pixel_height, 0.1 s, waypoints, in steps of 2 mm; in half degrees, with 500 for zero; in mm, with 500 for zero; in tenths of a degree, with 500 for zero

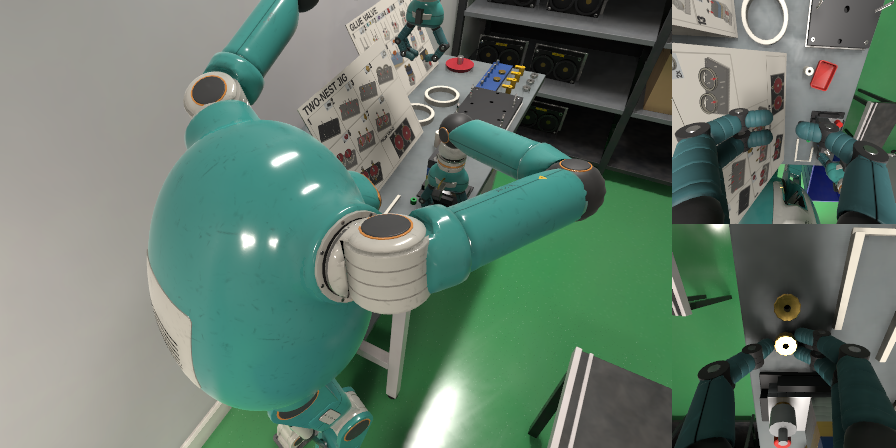R 225 752 788, -1 100 0, -89 -1 46, 21, tips 0 -20 145, 12 20 146, -12 18 146. L 193 509 1097, -1 100 -1, 85 0 -52, 22, tips 0 20 129, 12 -19 130, -12 -19 130. Base. Camera 1619, -3 70 71, 100 4 0

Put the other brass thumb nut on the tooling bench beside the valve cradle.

R443204448500500500520t500486500i500514500m500515500 L419059556500500500499t500500500i500500500m500500500 B499500500
